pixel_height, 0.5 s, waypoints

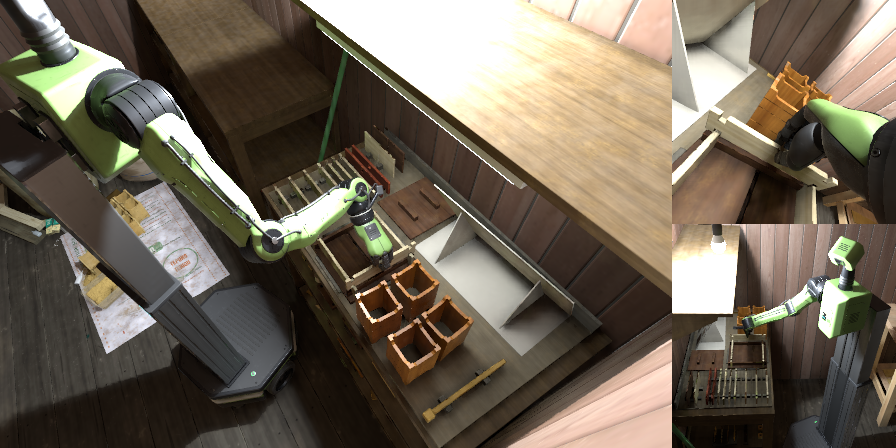R 57 942 572, 5 99 -11, 48 -12 -87, 5, tips 15 36 125, 25 56 126, 7 57 125, -10 38 59. Base. Camera 1054, -6 80 60, 100 8 0

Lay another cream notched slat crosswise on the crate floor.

R381263097501500501495t501508498i499496499m500496498r500501501 B500500500
